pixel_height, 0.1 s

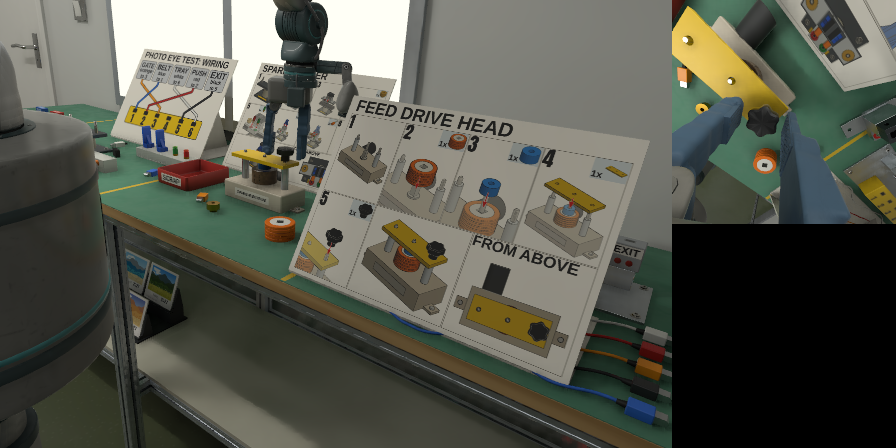R -64 243 995, 0 100 1, 99 0 -10, 50. Base. Camera 364, 2 37 93, 100 -6 0

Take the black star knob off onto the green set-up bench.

R295153119499500499496 B500500500
